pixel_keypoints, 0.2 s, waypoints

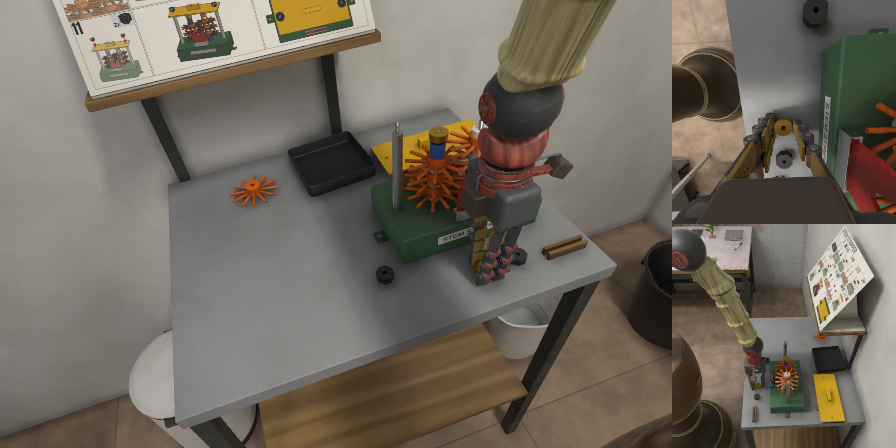R 231 61 645, 11 70 71, -30 -65 70, 30. Base. Camera 545, -11 -70 -71

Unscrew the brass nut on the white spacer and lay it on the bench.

R658473500657578492634534507 B500500500
